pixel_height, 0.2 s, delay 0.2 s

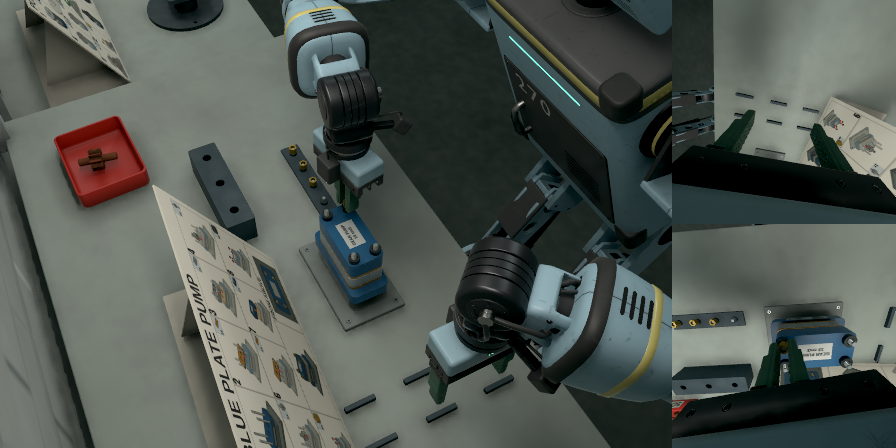R 8 845 703, 0 100 0, 59 0 -81, 12. L 152 794 378, 0 100 0, -89 0 -45, 78. Base. Camera 992, -1 79 61, 100 1 0

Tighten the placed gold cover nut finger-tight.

R346198146500603500488 L468376198
